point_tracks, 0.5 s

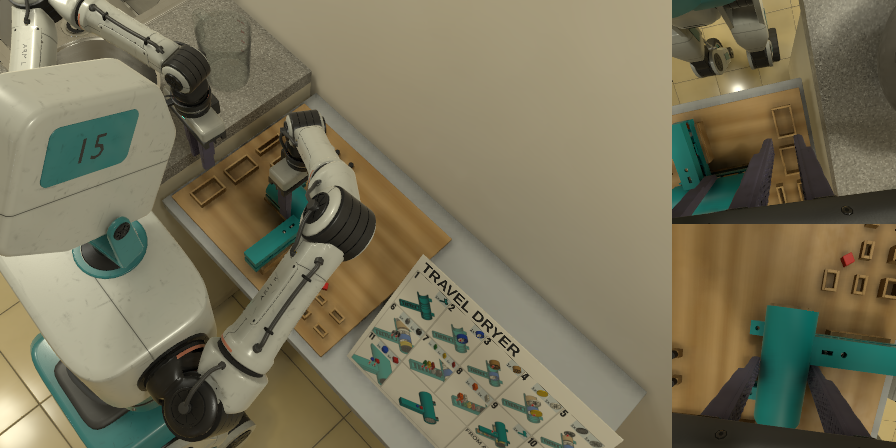R -77 -46 1387, -9 47 88, -73 57 -38, 65. L -265 -136 1316, -8 46 89, -63 -71 31, 28. Base. Camera 1279, 7 -46 -89
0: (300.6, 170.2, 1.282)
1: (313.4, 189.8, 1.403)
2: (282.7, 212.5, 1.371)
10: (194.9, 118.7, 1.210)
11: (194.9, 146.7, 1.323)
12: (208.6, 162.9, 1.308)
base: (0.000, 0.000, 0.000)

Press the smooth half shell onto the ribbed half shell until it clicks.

0: (300.3, 173.0, 1.291)
1: (311.3, 193.5, 1.411)
2: (284.3, 213.4, 1.383)
10: (194.9, 118.7, 1.210)
11: (194.8, 146.7, 1.324)
12: (208.6, 162.9, 1.309)
